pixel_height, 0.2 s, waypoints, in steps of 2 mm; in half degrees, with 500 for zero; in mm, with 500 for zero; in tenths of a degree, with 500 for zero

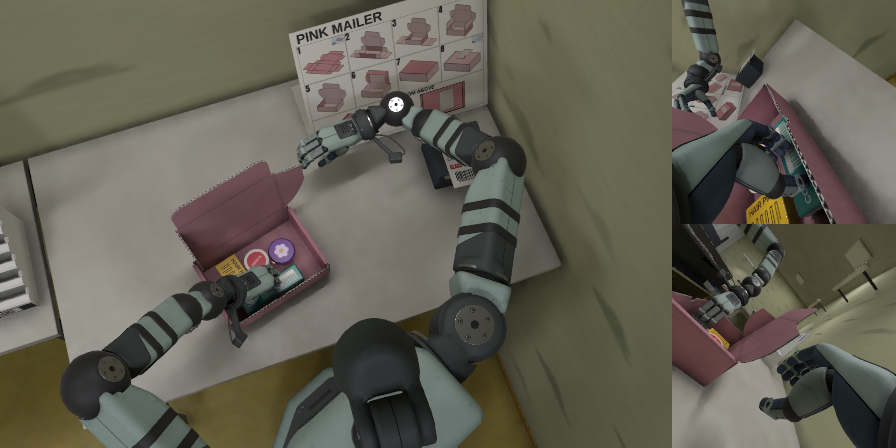R -42 1226 557, -59 76 -26, -70 -65 -30, 36, tips 13 15 105, 17 64 105, 3 64 105, -10 64 102. L -146 1310 301, 0 100 0, -76 0 -65, 37, tips 12 -14 105, 17 -64 105, 3 -63 105, -11 -64 102. Base. Camera 2143, 0 95 33, 100 0 0

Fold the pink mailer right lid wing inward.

R308164458500500500499t500500500i500499500m500500500r500500500 L262294411500500500499t500497500i500498500m500499501r500500500 B500500500
